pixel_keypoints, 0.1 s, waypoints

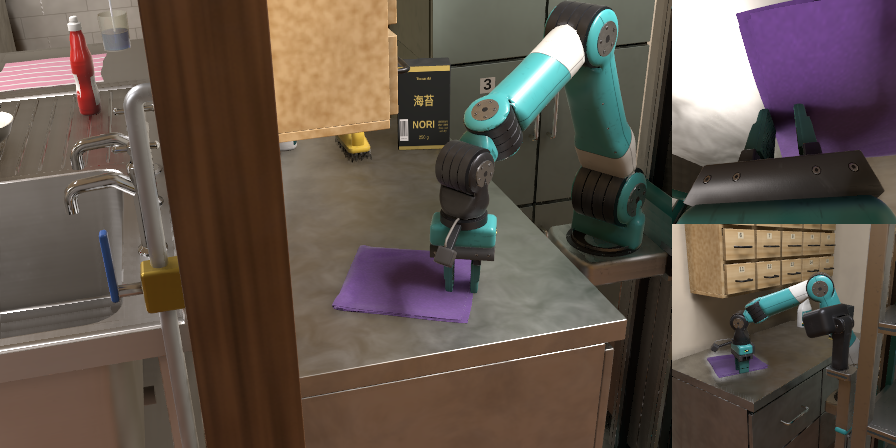R 194 86 1295, 5 89 45, -98 -5 20, 26. Camera 690, -5 -89 -46

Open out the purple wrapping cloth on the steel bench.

R628479498641586497611581500
